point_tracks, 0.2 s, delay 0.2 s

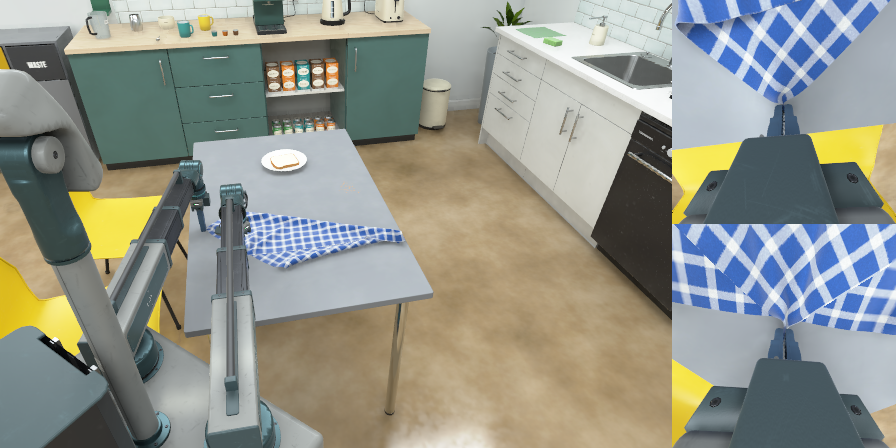R -316 101 1577, 1 80 60, 85 31 -42, 3. L -479 12 1697, 0 80 59, 16 59 -79, 2. Camera 1763, 0 -80 -59
0: (236.0, 224.4, 1.505)
1: (238.2, 252.0, 1.582)
2: (243.3, 254.2, 1.572)
10: (196.5, 198.5, 1.625)
11: (202.1, 228.1, 1.688)
12: (202.5, 224.5, 1.705)

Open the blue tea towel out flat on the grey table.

0: (236.0, 224.0, 1.506)
1: (237.7, 251.5, 1.582)
2: (243.2, 253.9, 1.572)
10: (197.1, 198.4, 1.625)
11: (202.6, 228.1, 1.687)
12: (203.0, 224.2, 1.706)
